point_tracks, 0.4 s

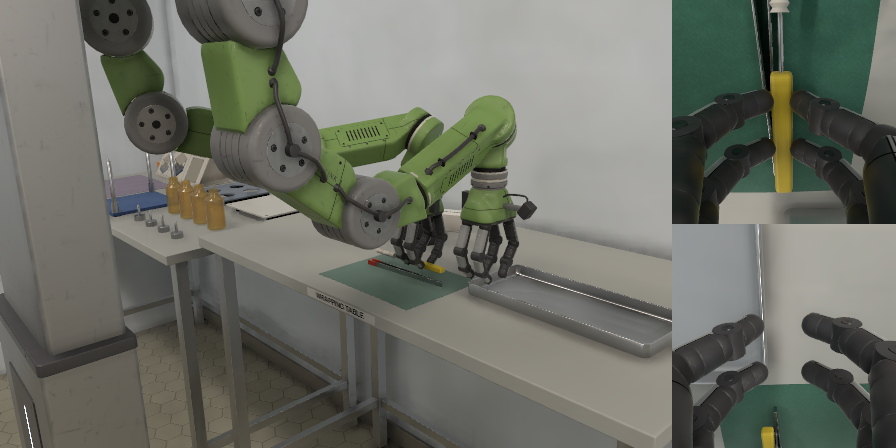R 261 81 1058, 4 96 27, -79 20 -58, 24, tips 18 -20 147, 18 20 147, -18 20 146, -18 -20 147. L 167 69 1219, 4 96 27, 81 -19 55, 9, tips 18 11 147, 18 -15 146, -18 -13 146, -18 13 146. Base. Camera 1321, -4 -96 -27
0: (487.3, 202.4, 1.026)
1: (493.5, 266.7, 1.071)
2: (477.3, 272.7, 1.045)
3: (0.018, -0.020, 0.147)
4: (0.018, 0.020, 0.147)
5: (-0.018, 0.020, 0.146)
6: (-0.018, -0.020, 0.147)
10: (418.3, 199.2, 1.187)
11: (423.8, 256.0, 1.228)
12: (413.0, 259.2, 1.211)
13: (0.018, 0.011, 0.147)
14: (0.018, -0.015, 0.146)
15: (-0.018, -0.013, 0.146)
16: (-0.018, 0.013, 0.146)
base: (0.000, 0.000, 0.000)

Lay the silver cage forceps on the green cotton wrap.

0: (487.2, 202.4, 1.026)
1: (493.4, 266.6, 1.071)
2: (477.2, 272.7, 1.045)
4: (0.018, 0.019, 0.147)
5: (-0.018, 0.020, 0.147)
10: (418.9, 203.8, 1.188)
11: (422.7, 260.9, 1.226)
12: (415.3, 263.2, 1.215)
13: (0.018, -0.001, 0.142)
14: (0.018, 0.004, 0.139)
15: (-0.018, 0.004, 0.138)
16: (-0.018, -0.002, 0.139)
